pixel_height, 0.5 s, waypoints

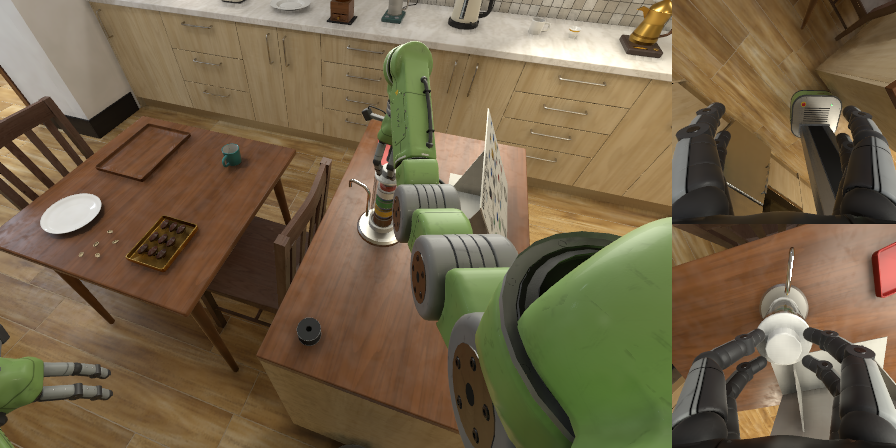R 140 550 650, 0 100 0, 52 0 85, 42, tips 18 -29 147, 18 29 147, -18 30 146, -18 -29 146. L -451 592 115, 0 100 0, 88 0 47, 126, tips 18 74 147, 18 -74 147, -18 -74 147, -18 74 147. Base. Head -28 50. Camera 793, 0 77 64, 100 0 0

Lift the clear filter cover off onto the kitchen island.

R390166243500500500482t500510500i500491500m500491500r500508500 L051406202 B500500500 E501500
